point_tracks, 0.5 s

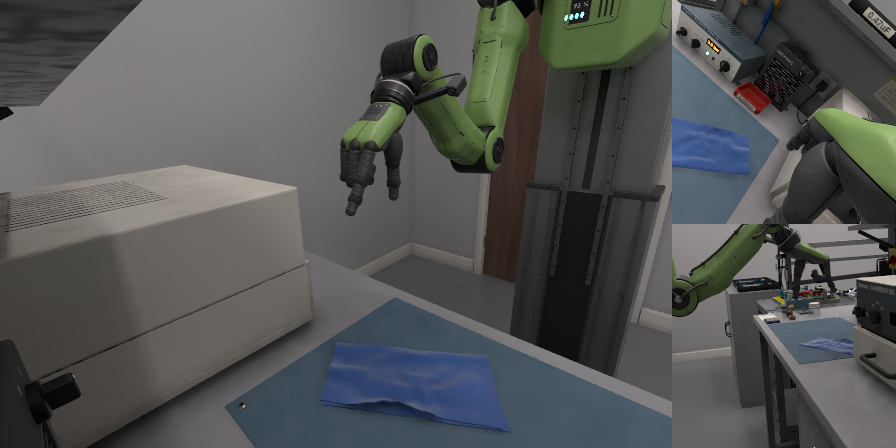R 54 -35 490, -1 95 30, -63 22 -74, 70, tips 15 -12 123, 15 101 125, 6 44 74, -10 40 66. Camera 1182, -7 -94 -32
0: (376.5, 111.5, 0.454)
1: (388.2, 193.7, 0.523)
2: (354.1, 204.2, 0.456)
3: (0.015, -0.012, 0.123)
4: (0.015, 0.101, 0.125)
5: (0.006, 0.044, 0.074)
6: (-0.010, 0.040, 0.066)

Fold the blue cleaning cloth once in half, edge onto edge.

done
